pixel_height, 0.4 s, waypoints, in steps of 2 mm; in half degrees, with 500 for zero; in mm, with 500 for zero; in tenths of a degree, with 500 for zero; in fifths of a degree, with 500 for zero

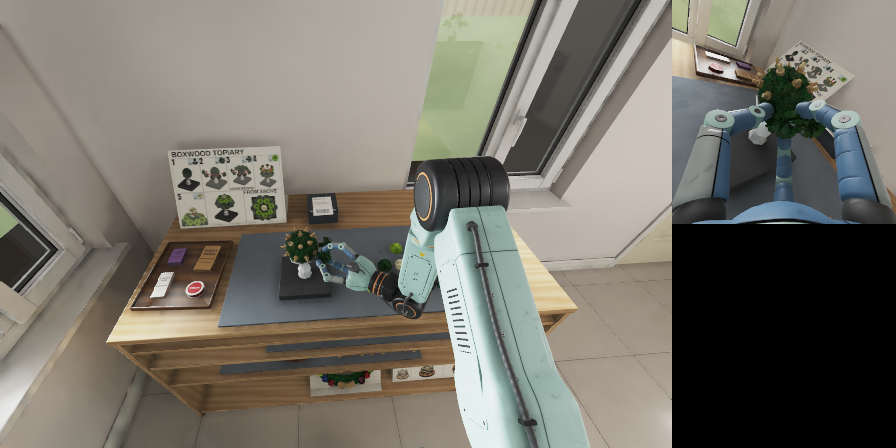R -30 579 501, -84 4 54, 54 0 84, 32, tips 0 -22 146, 20 12 146, -22 13 146. Base. Head -20 42. Camera 1526, 0 67 74, 100 0 0

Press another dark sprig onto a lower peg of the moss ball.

R323256473500500500485t500519491i474485485m526486486 B500500500 E501500
